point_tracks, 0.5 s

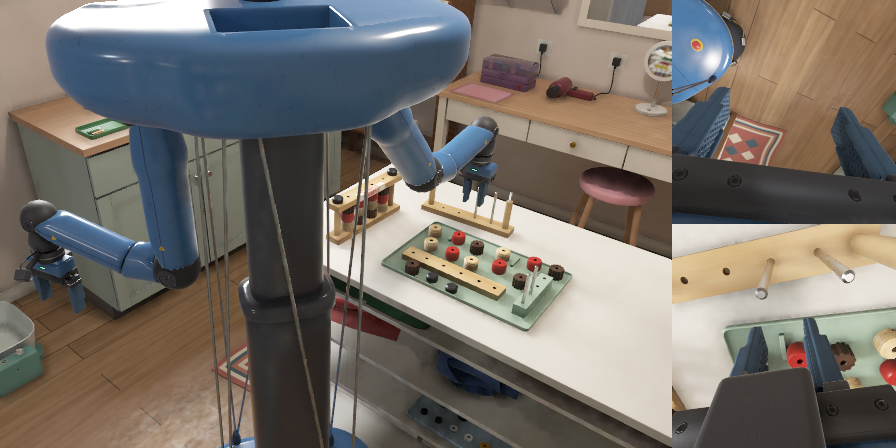R 411 -74 1792, -1 85 52, 81 31 -49, 36. L -638 177 1397, -2 85 52, -90 -23 36, 94. Base. Camera 1768, 2 -85 -52
0: (478.0, 161.9, 1.729)
1: (463.9, 195.6, 1.805)
2: (481.2, 201.1, 1.778)
10: (49.4, 256.3, 1.335)
11: (43.5, 292.0, 1.417)
12: (79.7, 305.7, 1.377)
base: (0.000, 0.000, 0.000)

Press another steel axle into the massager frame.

0: (487.3, 170.0, 1.683)
1: (472.3, 204.2, 1.759)
2: (490.2, 210.0, 1.731)
10: (49.5, 256.2, 1.335)
11: (43.6, 292.0, 1.417)
12: (79.9, 305.6, 1.377)
